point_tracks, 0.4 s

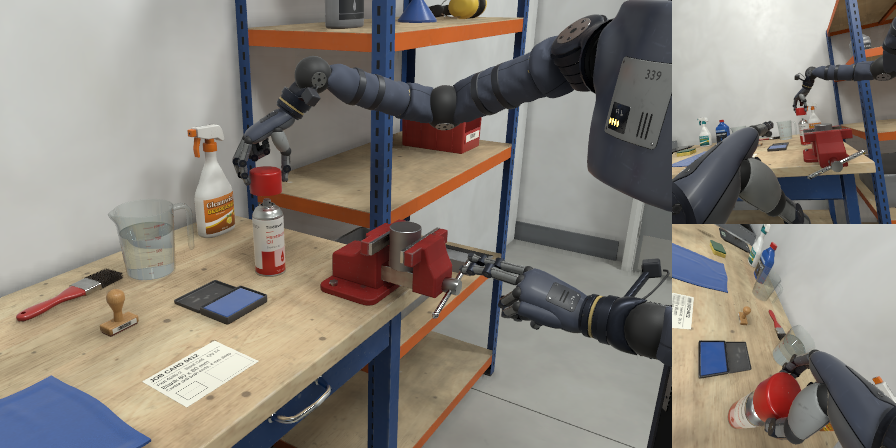R -143 -96 1243, 1 94 35, -98 7 -16, 58, tips 15 10 125, 24 82 125, 6 82 125, -11 42 56, -22 42 51. L 269 118 960, -35 30 89, 77 64 8, 96, tips 15 12 123, 21 -138 103, 4 -134 118, -9 -33 67, -20 -34 63. Camera 1458, -1 -94 -35
0: (261.1, 116.0, 1.201)
1: (283.4, 174.3, 1.249)
2: (244.7, 176.5, 1.237)
3: (0.015, 0.010, 0.125)
4: (0.024, 0.082, 0.125)
5: (0.006, 0.082, 0.125)
6: (-0.011, 0.042, 0.056)
7: (-0.022, 0.042, 0.051)
10: (559.3, 282.3, 0.853)
11: (535.2, 322.0, 0.965)
12: (479.8, 275.5, 0.955)
13: (0.015, 0.012, 0.123)
14: (0.021, -0.138, 0.103)
15: (0.004, -0.134, 0.118)
16: (-0.009, -0.033, 0.067)
17: (-0.020, -0.034, 0.063)

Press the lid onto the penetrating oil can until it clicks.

0: (261.4, 117.7, 1.207)
1: (279.9, 175.7, 1.255)
2: (248.6, 177.4, 1.245)
3: (0.018, 0.047, 0.116)
4: (0.022, 0.063, 0.122)
5: (0.006, 0.063, 0.120)
6: (-0.011, 0.043, 0.056)
7: (-0.021, 0.041, 0.051)
10: (559.4, 282.3, 0.853)
11: (535.2, 322.0, 0.965)
12: (479.8, 275.5, 0.955)
14: (0.021, -0.141, 0.100)
15: (0.004, -0.134, 0.117)
16: (-0.010, -0.033, 0.068)
17: (-0.018, -0.034, 0.063)
